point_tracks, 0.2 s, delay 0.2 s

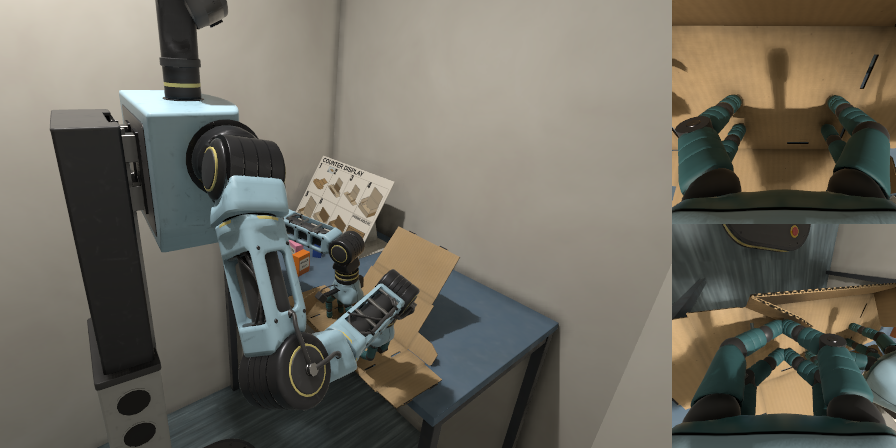R 61 279 910, -24 67 70, -54 -69 48, 0, tips 18 -6 130, 19 3 130, -19 5 130, -19 -5 131. L 29 255 1044, 2 90 44, -58 -35 73, 89, tips 19 53 131, 19 -52 131, -19 -53 131, -19 53 131. Base. Camera 1457, 6 -92 -39
0: (378.2, 318.3, 0.826)
1: (364.1, 348.7, 0.905)
2: (359.1, 341.4, 0.915)
3: (0.018, -0.006, 0.130)
4: (0.019, 0.003, 0.130)
5: (-0.019, 0.005, 0.130)
6: (-0.019, -0.005, 0.131)
10: (345.9, 282.2, 0.992)
11: (334.0, 309.8, 1.084)
12: (359.2, 331.8, 1.004)
13: (0.019, 0.053, 0.131)
14: (0.019, -0.052, 0.131)
15: (-0.019, -0.053, 0.131)
16: (-0.019, 0.053, 0.131)
base: (0.000, 0.000, 0.000)

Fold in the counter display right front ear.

0: (384.3, 324.7, 0.807)
1: (371.6, 353.7, 0.890)
2: (366.2, 346.3, 0.899)
3: (0.018, 0.025, 0.107)
4: (0.019, -0.038, 0.090)
5: (-0.019, -0.037, 0.090)
6: (-0.019, 0.038, 0.089)
10: (344.8, 285.3, 0.996)
11: (332.8, 311.9, 1.091)
12: (359.1, 334.9, 1.007)
13: (0.019, 0.052, 0.132)
14: (0.019, -0.058, 0.131)
15: (-0.019, -0.054, 0.131)
16: (-0.019, 0.052, 0.131)
